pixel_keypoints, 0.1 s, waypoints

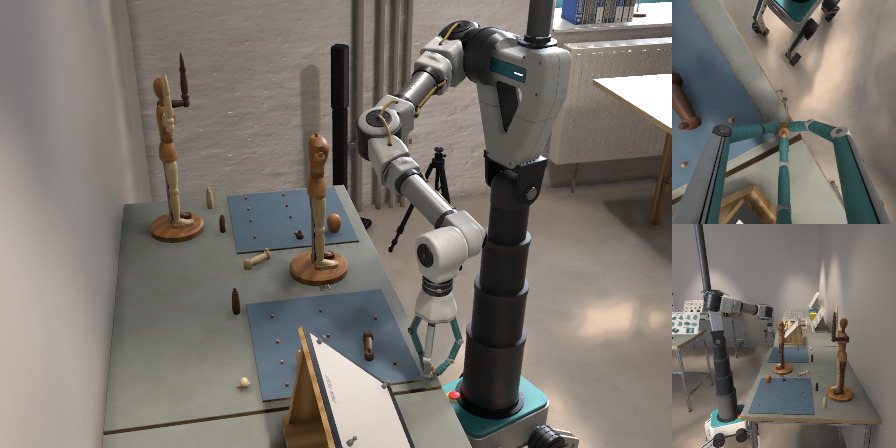R 199 306 1633, 0 88 47, 66 35 -66, 12, tips 0 -13 198, 11 7 199, -10 6 199. Base. Camera 1050, 0 -88 -47

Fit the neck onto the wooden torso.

R597591477590662476597669480t500511496i486491494m514491494 B500501500
